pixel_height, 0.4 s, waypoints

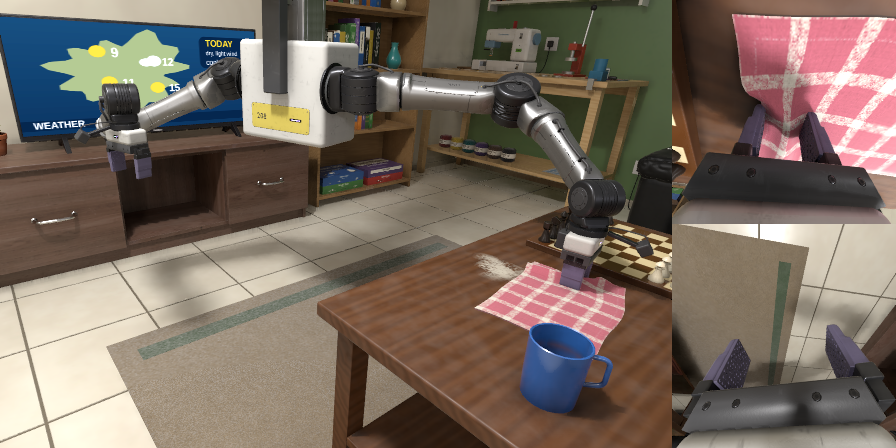R -509 308 1094, 0 100 0, -84 0 54, 94. L 515 423 813, 0 100 0, -67 0 -74, 44. Camera 437, 2 37 93, 100 -4 0

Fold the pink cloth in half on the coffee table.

R130168129500501500500 L573277011500500501495
